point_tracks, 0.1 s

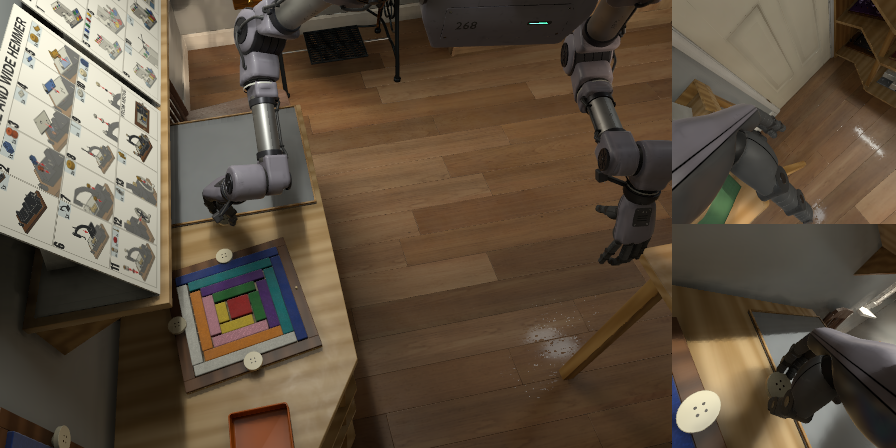R -273 -20 1249, 2 57 82, -76 -52 38, 33, tips 14 20 125, 22 69 126, 5 68 125, -12 42 57, -28 39 52. L 597 22 1140, 1 21 98, -4 -98 21, 96, tips 15 12 123, 26 -105 124, 5 -106 125, -16 -106 122, -40 -102 103. Base. Camera 1881, -3 -57 -82
0: (212.4, 184.0, 1.151)
1: (230.8, 220.6, 1.239)
2: (216.0, 209.4, 1.260)
3: (0.014, 0.020, 0.125)
4: (0.022, 0.069, 0.126)
5: (0.005, 0.068, 0.125)
6: (-0.012, 0.042, 0.057)
7: (-0.028, 0.039, 0.052)
10: (632.8, 221.7, 1.022)
11: (599.2, 207.7, 1.152)
12: (606.8, 258.8, 1.128)
13: (0.015, 0.012, 0.123)
14: (0.026, -0.105, 0.124)
15: (0.005, -0.106, 0.125)
16: (-0.016, -0.106, 0.122)
17: (-0.040, -0.102, 0.103)
base: (0.000, 0.000, 0.000)

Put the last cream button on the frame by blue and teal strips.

0: (228.3, 196.3, 1.131)
1: (243.7, 231.0, 1.222)
2: (232.5, 222.6, 1.237)
3: (0.016, 0.030, 0.123)
4: (0.022, 0.062, 0.124)
5: (0.005, 0.066, 0.124)
6: (-0.011, 0.041, 0.057)
7: (-0.027, 0.039, 0.052)
10: (633.1, 221.7, 1.022)
11: (599.3, 207.7, 1.152)
12: (606.9, 258.9, 1.128)
